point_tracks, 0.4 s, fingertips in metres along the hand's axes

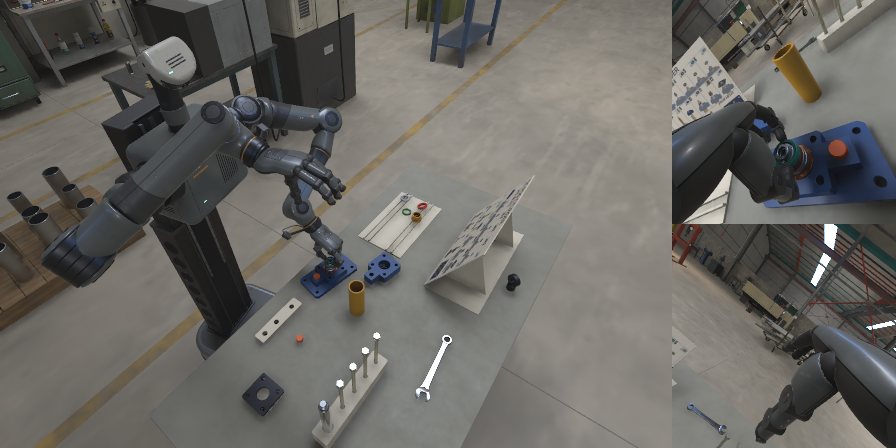R -41 -61 786, 50 75 44, 75 -12 -65, 96, tips 17 -13 122, 29 106 123, 6 107 125, -18 107 121. L -17 129 1284, 12 73 68, -86 -27 44, 20, tips 17 -22 108, 26 -70 109, 6 -45 63, -14 -42 57. Base. Camera 1839, -6 -71 -70
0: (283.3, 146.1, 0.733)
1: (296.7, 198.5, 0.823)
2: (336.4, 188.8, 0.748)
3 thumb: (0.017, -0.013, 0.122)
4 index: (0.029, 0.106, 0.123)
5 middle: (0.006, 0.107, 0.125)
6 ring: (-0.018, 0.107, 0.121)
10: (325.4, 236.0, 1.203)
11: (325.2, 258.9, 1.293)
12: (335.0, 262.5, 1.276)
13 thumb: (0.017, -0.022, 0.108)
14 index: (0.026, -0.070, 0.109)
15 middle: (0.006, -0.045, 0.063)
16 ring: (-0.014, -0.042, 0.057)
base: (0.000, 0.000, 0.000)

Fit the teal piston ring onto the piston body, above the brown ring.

0: (283.5, 146.1, 0.733)
1: (296.8, 198.6, 0.823)
2: (336.6, 188.9, 0.748)
10: (325.4, 236.1, 1.204)
11: (325.5, 259.1, 1.293)
12: (334.7, 262.5, 1.277)
16 ring: (-0.013, -0.042, 0.057)
